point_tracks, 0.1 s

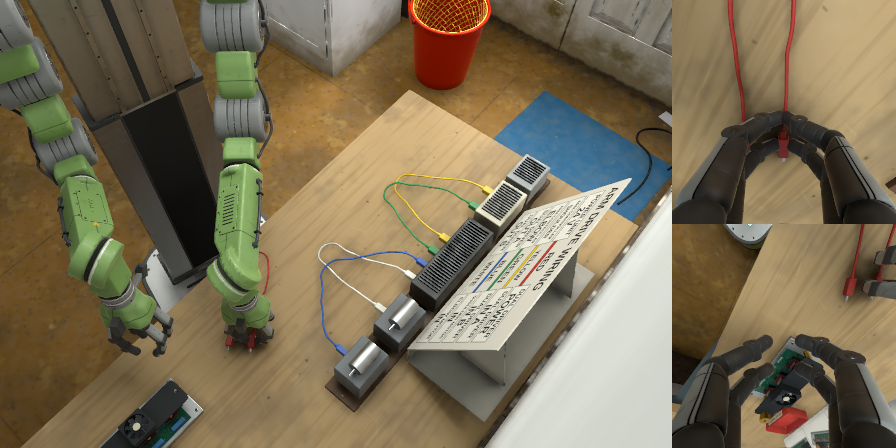R -358 226 1202, 12 67 73, 98 2 -17, 24, tips 19 -19 147, 18 20 147, -18 20 147, -18 -20 147. L -171 222 1307, 2 54 84, 99 9 -8, 0, tips 18 2 146, 18 -6 147, -18 -12 146, -18 11 146. Base. Camera 1240, -3 -52 -85
0: (125.1, 305.0, 1.114)
1: (137.2, 340.5, 1.205)
2: (158.5, 341.6, 1.198)
3: (0.019, -0.019, 0.147)
4: (0.018, 0.020, 0.147)
5: (-0.018, 0.020, 0.147)
6: (-0.018, -0.020, 0.147)
10: (244.2, 305.2, 1.206)
11: (257.3, 330.2, 1.307)
12: (247.9, 329.2, 1.308)
13: (0.018, 0.002, 0.146)
14: (0.018, -0.006, 0.147)
15: (-0.018, -0.012, 0.146)
16: (-0.018, 0.011, 0.146)
base: (0.000, 0.000, 0.000)

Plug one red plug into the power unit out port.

0: (125.1, 304.9, 1.113)
1: (137.1, 340.4, 1.205)
2: (158.7, 341.6, 1.198)
3: (0.019, -0.020, 0.147)
4: (0.018, 0.021, 0.147)
5: (-0.018, 0.021, 0.146)
6: (-0.018, -0.021, 0.146)
10: (244.6, 304.6, 1.205)
11: (257.7, 329.8, 1.305)
12: (248.2, 328.8, 1.307)
13: (0.018, -0.032, 0.121)
14: (0.018, 0.041, 0.107)
15: (-0.018, 0.034, 0.111)
16: (-0.018, -0.034, 0.112)
